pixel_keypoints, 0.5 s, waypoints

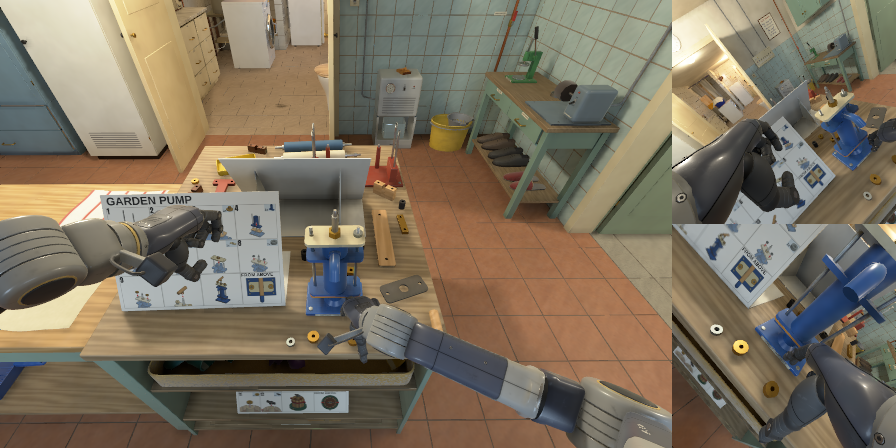R 42 249 711, 0 73 68, -29 -65 70, 96, tips 15 -12 123, 24 105 125, 7 106 126, -10 40 66, -21 39 59. L -206 49 515, 18 52 83, -26 84 -47, 20, tips 17 -23 106, 17 -72 108, 6 -43 74, -10 -40 66, -21 -39 60. Base. Head 0 43. Camera 718, 0 -73 -68

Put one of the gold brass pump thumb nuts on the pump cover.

R520623512524694522510638501t500517501i500488501m500488500r500500500l500500500 L330484501369561498382525503t500501500i500500500m500500500r500500500l500500500 B500500500
